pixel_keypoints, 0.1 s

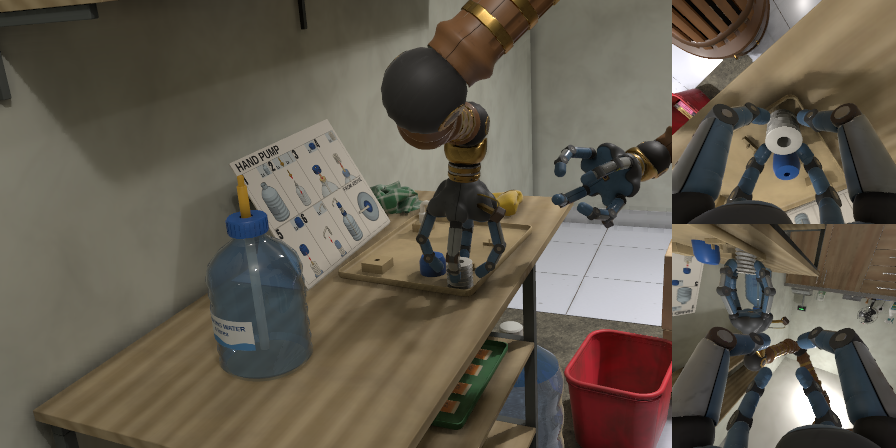R 462 -68 1454, -77 25 -58, 45 -44 -78, 60, tips 0 -40 179, 40 0 179, 0 39 179, -40 0 179. L 240 81 1456, 1 93 37, -34 35 -87, 60, tips 0 39 179, 40 0 179, 0 -40 179, -40 0 179. Camera 615, -10 -94 -32

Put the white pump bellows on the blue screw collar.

R769427500722459498748432502t500500500i500501500m500500500r500500500 L624475500617572503625550497t500495500i495500500m500505500r505500500
